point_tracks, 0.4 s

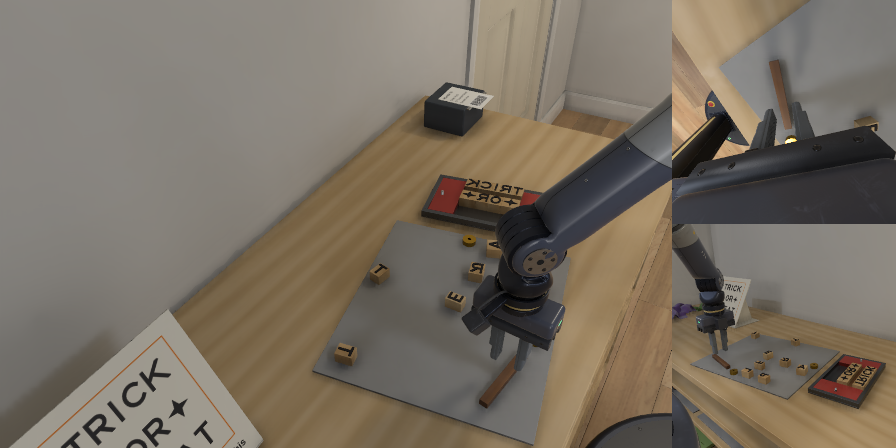R 252 192 835, 8 77 64, -79 -34 50, 26. Camera 1553, -7 -77 -63
0: (518.0, 298.1, 0.758)
1: (522.5, 361.5, 0.823)
2: (492.9, 347.2, 0.846)

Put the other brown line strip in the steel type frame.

0: (518.1, 302.6, 0.758)
1: (523.4, 367.0, 0.821)
2: (492.2, 351.1, 0.847)
